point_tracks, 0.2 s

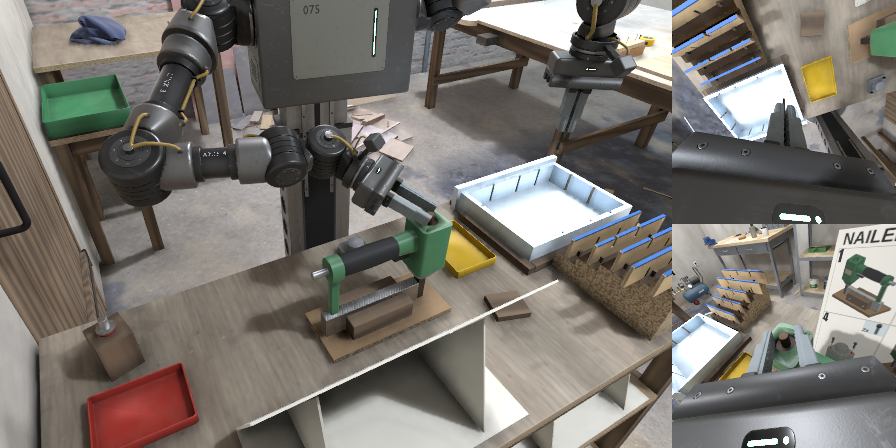R 156 -21 794, 85 51 -9, -41 55 -72, 28. L 412 -179 820, -1 79 61, -99 -8 9, 3. Base. Camera 687, 1 -79 -61
0: (365.6, 176.0, 0.805)
1: (428.7, 203.5, 0.811)
2: (421.3, 218.5, 0.776)
10: (588.4, 54.9, 0.746)
11: (558.3, 122.5, 0.821)
12: (571.9, 123.3, 0.819)
base: (0.000, 0.000, 0.000)

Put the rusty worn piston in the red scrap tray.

0: (366.7, 176.5, 0.804)
1: (429.8, 204.0, 0.811)
2: (422.4, 219.0, 0.776)
10: (588.4, 54.9, 0.746)
11: (559.3, 122.5, 0.821)
12: (570.9, 123.2, 0.819)
